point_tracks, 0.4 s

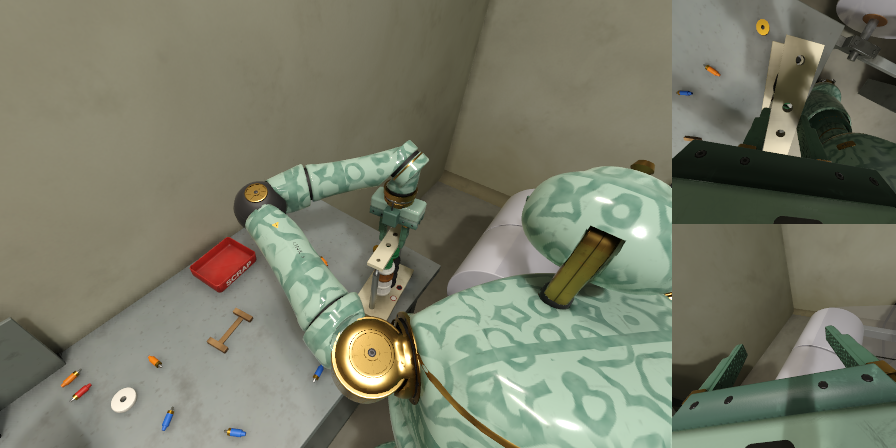R 579 -59 914, 10 -40 91, 99 6 -9, 110. L 134 34 815, -1 73 69, 86 35 -37, 38. Base. Camera 1594, 1 -72 -69
0: (576.9, 218.2, 0.805)
1: (527.1, 199.5, 0.920)
2: (578.4, 202.1, 0.909)
10: (397.9, 198.1, 0.733)
11: (402.6, 242.0, 0.805)
12: (380.3, 233.0, 0.826)
base: (0.000, 0.000, 0.000)

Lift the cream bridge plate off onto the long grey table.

0: (576.9, 218.4, 0.805)
1: (527.1, 199.6, 0.920)
2: (578.4, 202.1, 0.908)
10: (387.5, 199.8, 0.728)
11: (386.0, 240.6, 0.806)
12: (377.9, 237.9, 0.813)
